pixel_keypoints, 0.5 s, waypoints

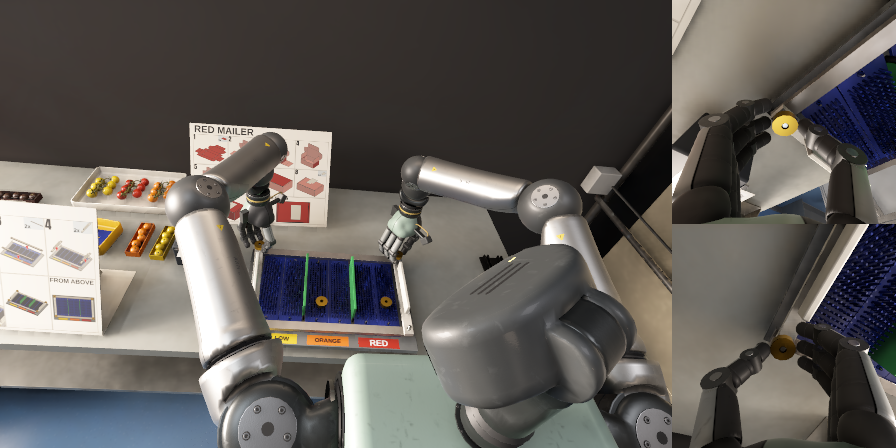R 177 83 1060, -11 78 62, -84 27 -48, 30, tips 0 -25 145, 23 22 146, 0 23 147, -23 23 146. L -215 55 1029, -11 79 61, 72 49 -50, 30, tips 0 25 145, 23 -22 147, 0 -23 147, -23 -22 147. Base. Camera 806, 11 -72 -68

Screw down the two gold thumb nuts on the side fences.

R570492500564539496557544505t500519494i500487498m500486498r500487498 L422476500426532505419524495t500476491i500516496m500516496r500516496 B500500500
